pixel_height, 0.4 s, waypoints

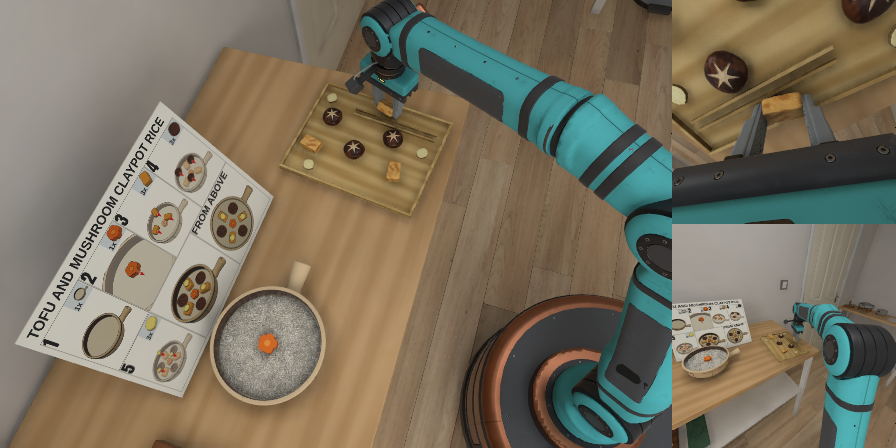R 42 862 651, 0 100 0, -76 0 65, 39. Camera 898, -7 91 40, 100 8 0

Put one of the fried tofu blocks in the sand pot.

R386090091500500500497
